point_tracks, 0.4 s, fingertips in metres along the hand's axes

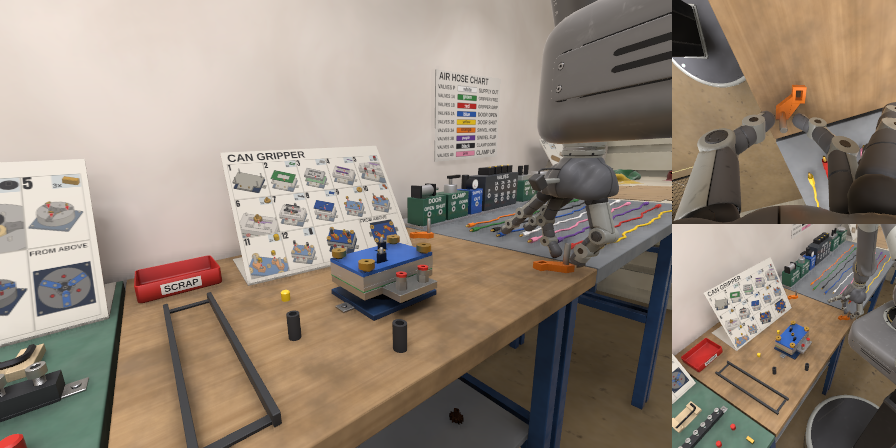R 441 50 577, 5 96 26, -20 -25 95, 23, tips 0 -25 176, 30 124 157, 0 22 178, -30 124 158. Base. Camera 241, -6 -97 -22
0: (576.1, 186.6, 0.546)
1: (577.0, 253.1, 0.557)
2: (555.9, 245.6, 0.598)
3 thumb: (0.000, -0.025, 0.176)
4 index: (0.030, 0.124, 0.157)
5 middle: (0.000, 0.022, 0.178)
6 ring: (-0.030, 0.124, 0.158)
base: (0.000, 0.000, 0.000)

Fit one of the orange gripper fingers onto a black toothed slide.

0: (576.3, 186.5, 0.546)
1: (574.7, 252.1, 0.561)
2: (558.0, 246.2, 0.594)
3 thumb: (0.000, -0.020, 0.176)
4 index: (0.030, 0.125, 0.157)
5 middle: (0.000, 0.017, 0.178)
6 ring: (-0.030, 0.125, 0.157)
